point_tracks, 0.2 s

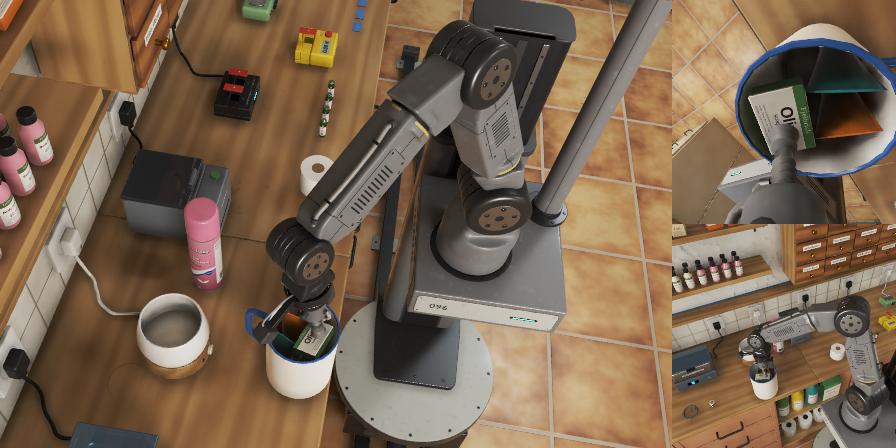R -27 169 1141, 11 67 74, -87 -29 40, 0. Camera 1169, 9 -59 -80
0: (306.9, 284.8, 1.053)
1: (323.1, 333.4, 1.137)
2: (312.1, 328.9, 1.145)

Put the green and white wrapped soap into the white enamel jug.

0: (319.5, 293.4, 1.053)
1: (324.2, 337.5, 1.145)
2: (313.2, 331.9, 1.151)
